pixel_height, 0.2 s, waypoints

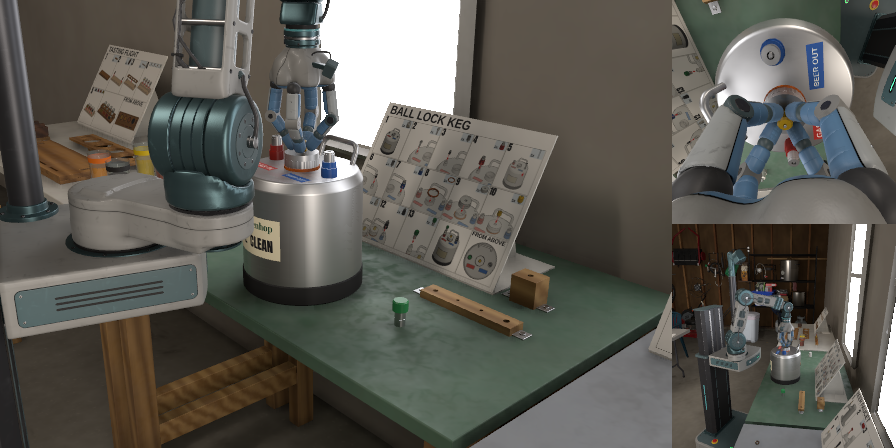R -55 292 1226, 0 100 0, -96 0 26, 14, tips 0 -14 156, 16 0 157, 0 18 157, -16 0 157. Base. Camera 554, 0 34 94, 100 -1 0

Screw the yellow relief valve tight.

R302140262500559500486t500508496i485501492m500484492r516500492 B500500500
